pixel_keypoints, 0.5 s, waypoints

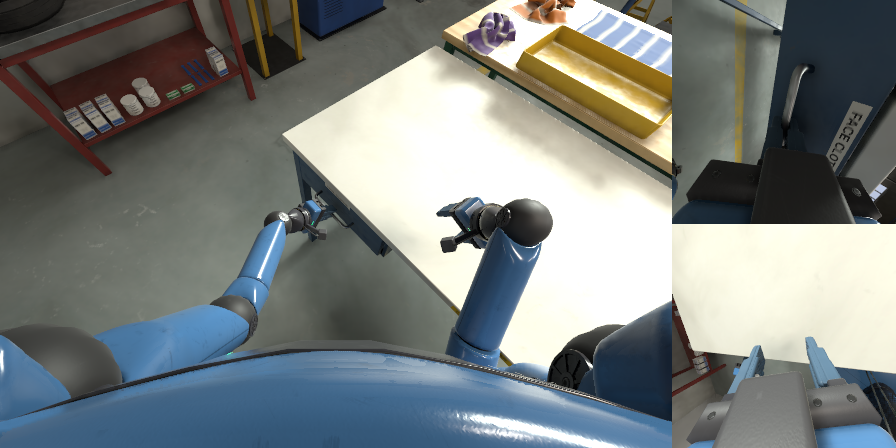R 268 -1 700, -12 1 99, 61 79 7, 60. L -18 -41 997, 63 -19 75, 44 -71 -55, 10. Base. Head 0 62. Camera 1544, 0 -47 -88

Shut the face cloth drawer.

R646497501 L469487503497475505494482500 B500500500
